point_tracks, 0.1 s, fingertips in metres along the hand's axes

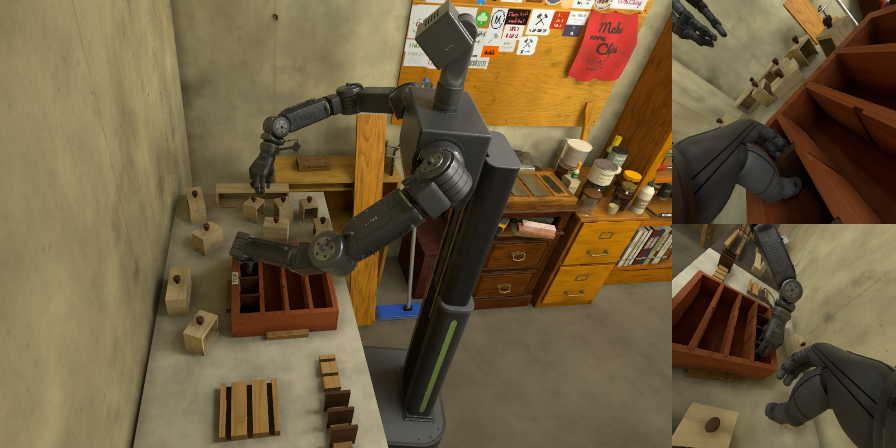R -231 -114 1488, -9 79 61, -38 53 -76, 30, tips 13 18 105, 20 61 105, 5 61 105, -8 34 55, -18 33 50. L -271 131 1438, -13 75 65, 11 66 -75, 26, tips 13 -20 104, 20 -58 106, 6 -59 105, -8 -34 53, -18 -33 48. Base. Camera 1068, 9 -79 -61
0: (263.8, 155.1, 1.415)
1: (267.7, 184.1, 1.507)
2: (260.0, 191.4, 1.469)
3 thumb: (0.013, 0.018, 0.105)
4 index: (0.020, 0.061, 0.105)
5 middle: (0.005, 0.061, 0.105)
6 ring: (-0.008, 0.034, 0.055)
7 little: (-0.018, 0.033, 0.050)
10: (249.1, 236.9, 1.360)
11: (248.4, 270.4, 1.421)
12: (248.9, 259.7, 1.455)
13 thumb: (0.013, -0.020, 0.104)
14 index: (0.020, -0.058, 0.106)
15 middle: (0.006, -0.059, 0.105)
16 ring: (-0.008, -0.034, 0.053)
17 little: (-0.018, -0.033, 0.048)
base: (0.000, 0.000, 0.000)

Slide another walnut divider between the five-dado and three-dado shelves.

0: (263.8, 155.2, 1.415)
1: (267.7, 184.0, 1.507)
2: (260.0, 191.5, 1.469)
3 thumb: (0.013, 0.017, 0.104)
5 middle: (0.006, 0.061, 0.105)
10: (249.4, 229.6, 1.341)
11: (248.7, 263.8, 1.402)
12: (249.2, 253.2, 1.436)
14 index: (0.020, -0.058, 0.105)
15 middle: (0.005, -0.059, 0.105)
16 ring: (-0.008, -0.034, 0.055)
17 little: (-0.018, -0.034, 0.048)
